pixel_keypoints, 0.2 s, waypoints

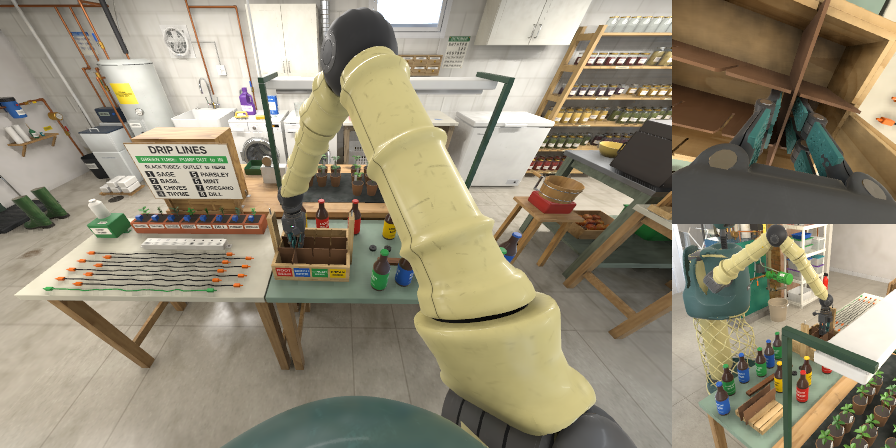R -156 83 904, -1 78 63, -100 -3 2, 18. Base. Camera 1514, 0 -78 -62

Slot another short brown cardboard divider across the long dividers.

R458482474465519476456519476 B500500500
